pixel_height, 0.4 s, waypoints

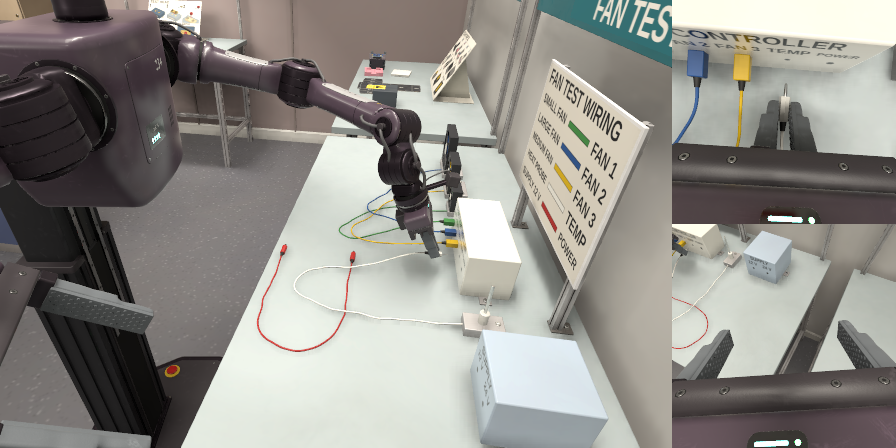R -138 247 184, 77 59 24, 35 -8 -93, 110. L 221 531 720, 44 90 -7, -16 0 -99, 11. Base. Camera 587, 1 55 84, 100 -2 0

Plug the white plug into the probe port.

R128372340500500500500 L435249056499500500489 B500500500
